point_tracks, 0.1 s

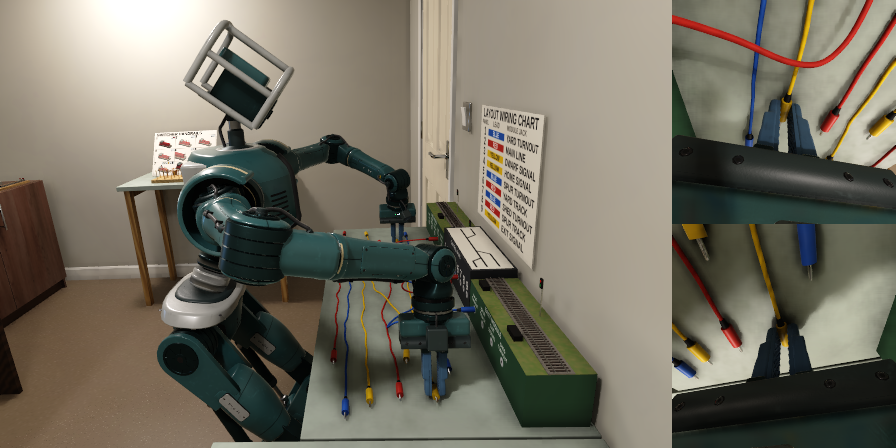R 165 271 748, 4 100 9, 100 -4 -6, 11. L 198 50 1450, 6 87 49, -100 4 6, 10. Base. Camera 508, -5 -95 -30
0: (432.1, 315.3, 0.737)
1: (424.4, 385.5, 0.748)
2: (443.0, 385.2, 0.747)
10: (396.2, 205.6, 1.392)
11: (391.4, 238.7, 1.451)
12: (400.9, 238.3, 1.450)
base: (0.000, 0.000, 0.000)

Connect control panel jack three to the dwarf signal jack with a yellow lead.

0: (428.4, 305.4, 0.737)
1: (423.8, 375.7, 0.748)
2: (436.2, 375.5, 0.747)
10: (395.1, 200.6, 1.386)
11: (392.0, 233.9, 1.445)
12: (398.2, 233.7, 1.444)
